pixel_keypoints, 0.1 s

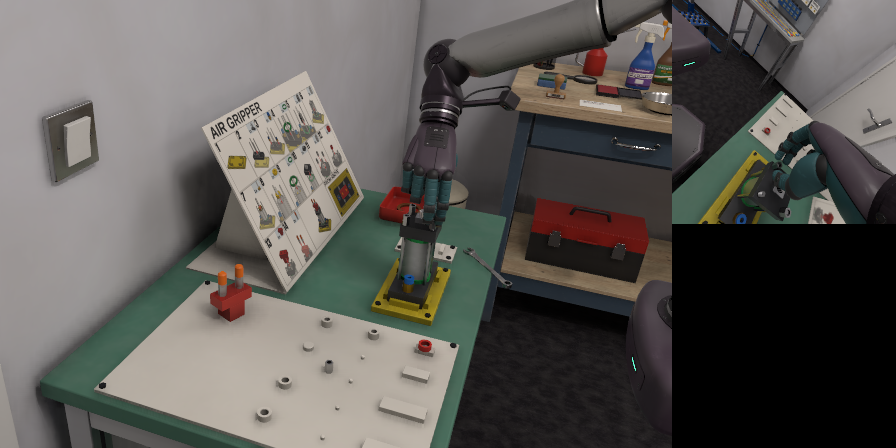R 153 -16 996, -6 89 46, -21 43 -88, 14, tips 15 32 124, 24 61 125, 7 61 125, -10 40 66, -22 39 59. Base. Camera 588, 6 -89 -46

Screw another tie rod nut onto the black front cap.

R606380502595482500597494504t500504500i500496500m500496500r500500500l500500500 B500500500
